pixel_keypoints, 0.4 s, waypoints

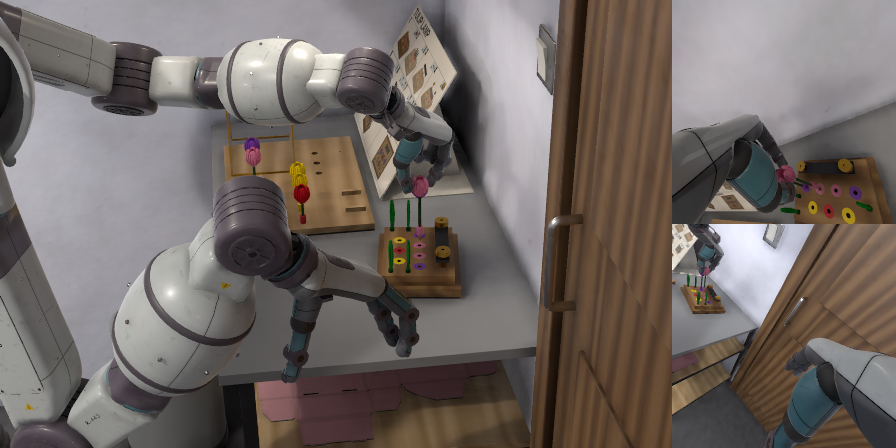R 11 158 1371, 3 87 49, 90 -23 36, 119, tips 21 -13 152, 30 130 154, 6 130 155. L 146 -76 1951, -6 77 64, -87 27 -40, 12, tips 21 -35 153, 23 -79 154, 9 -55 79. Base. Camera 1068, -3 -87 -49

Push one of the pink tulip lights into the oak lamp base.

R505567500 L590352501578438502587434500t501492498i501507498m500500500 B500500500
